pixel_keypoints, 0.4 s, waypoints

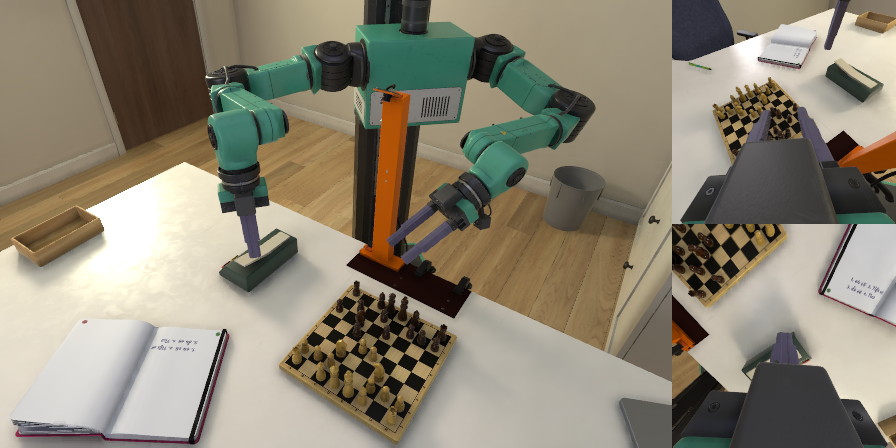R -153 49 794, 5 85 53, -97 17 -18, 0. L 117 43 758, -78 63 4, -41 -55 73, 40. Camera 654, 0 -79 -61

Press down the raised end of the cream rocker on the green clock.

R395436537409513545400514546 L616471500
